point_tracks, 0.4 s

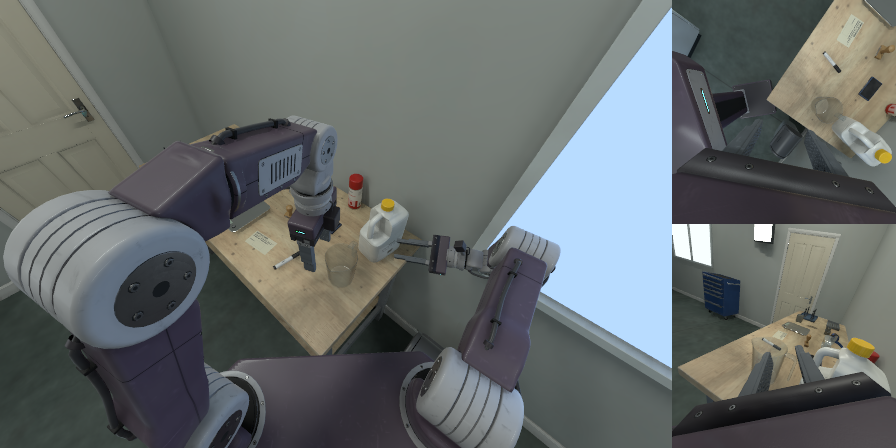R 204 80 840, -90 -11 41, 22 -95 23, 39. L -39 57 566, 0 65 76, 35 -72 61, 72. Camera 938, 0 -65 -76
0: (438.5, 254.1, 0.791)
1: (397.0, 257.0, 0.833)
2: (400.1, 239.1, 0.847)
10: (313.3, 211.6, 0.474)
11: (324.7, 233.6, 0.593)
12: (308.1, 266.7, 0.538)

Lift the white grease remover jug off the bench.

0: (431.2, 261.8, 0.819)
1: (391.6, 255.0, 0.862)
2: (399.0, 240.0, 0.881)
10: (312.9, 211.3, 0.474)
11: (329.7, 235.9, 0.589)
12: (301.8, 263.7, 0.542)
